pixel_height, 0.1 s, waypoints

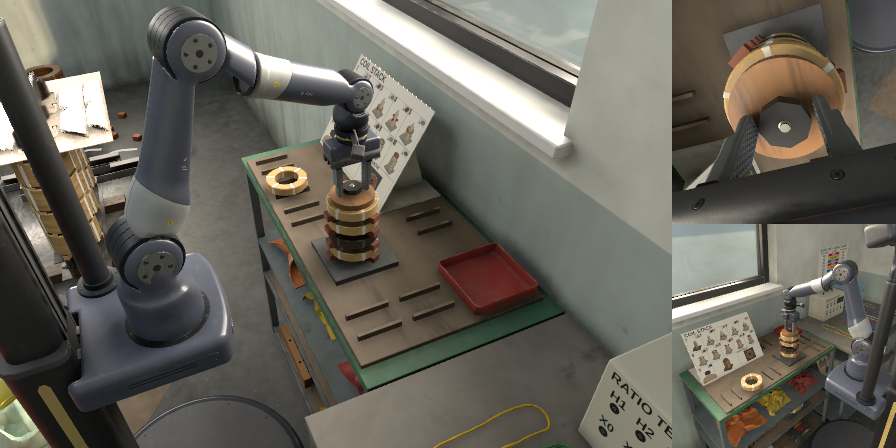R 9 667 964, 0 100 0, -91 -1 -41, 52. Base. Camera 881, -3 62 78, 100 4 0

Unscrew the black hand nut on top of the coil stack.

R351186214500603500501 B500500500
